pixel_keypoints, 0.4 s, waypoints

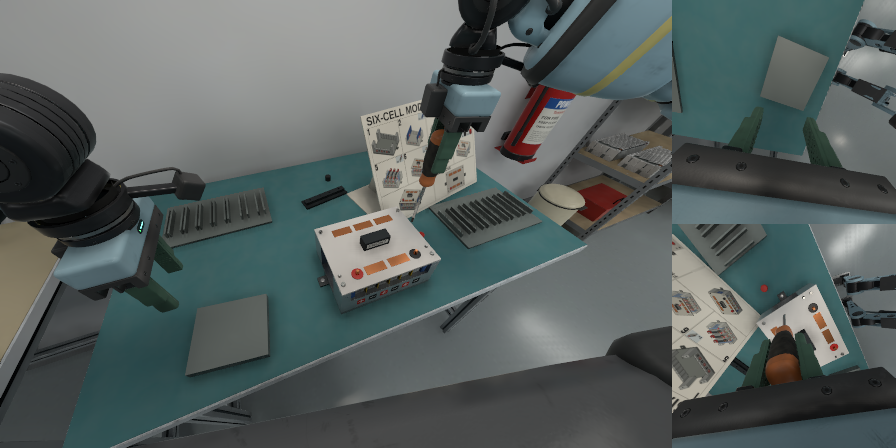R 172 -111 388, 0 69 73, 3 73 -69, 29. L -232 82 312, 0 69 73, 35 68 -64, 52. Base. Head -9 47. Camera 477, 0 -68 -73

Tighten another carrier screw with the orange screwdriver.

R611273558582386515593391581 L270499503330623502336557502 B500500500
